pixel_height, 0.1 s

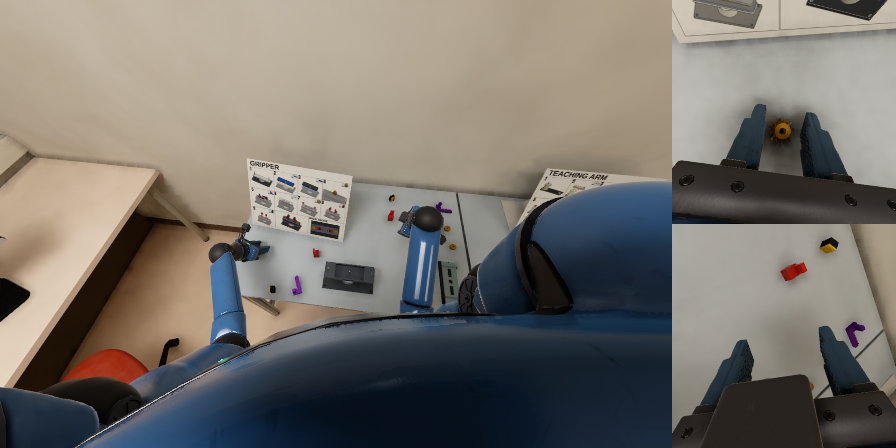R 257 704 406, 8 88 46, 46 -45 77, 69. L -309 863 385, 27 83 49, 87 0 -49, 37. Base. Head -16 60. Camera 895, 0 87 50, 100 0 0

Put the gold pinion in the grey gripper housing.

R406222191 L261245033500500500463 B500500500
